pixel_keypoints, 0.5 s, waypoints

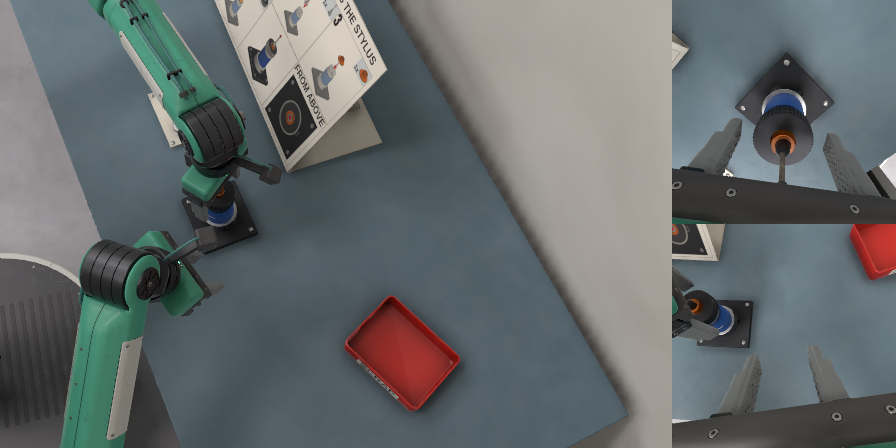R -191 71 1087, 31 5 95, 60 76 -24, 46. L -192 -51 1218, -11 37 92, -50 78 -37, 81. Camera 1232, 11 -38 -92

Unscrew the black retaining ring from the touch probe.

R324572500 L379405506370476511393431500
